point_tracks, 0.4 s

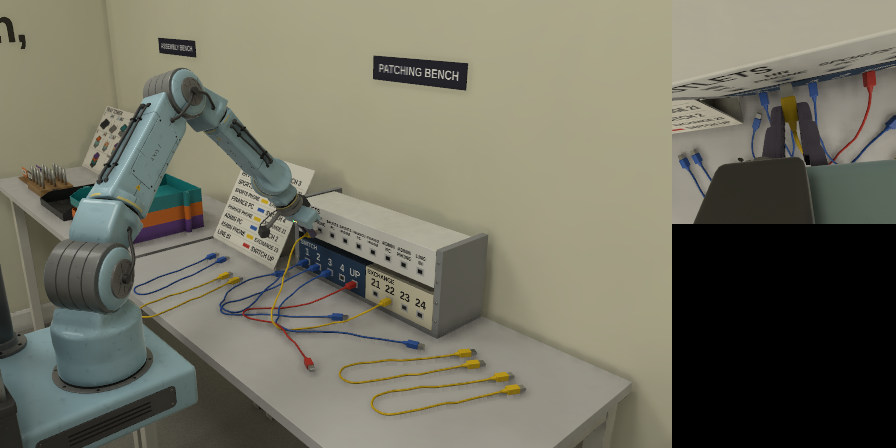R -74 18 1585, 42 66 62, 65 25 -71, 14. Base. Camera 1446, 0 -94 -33
0: (284.4, 198.0, 1.510)
1: (302.3, 228.1, 1.597)
2: (310.4, 231.5, 1.573)
base: (0.000, 0.000, 0.000)

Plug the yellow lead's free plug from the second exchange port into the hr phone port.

0: (285.1, 196.2, 1.513)
1: (303.6, 226.6, 1.597)
2: (310.3, 229.4, 1.577)
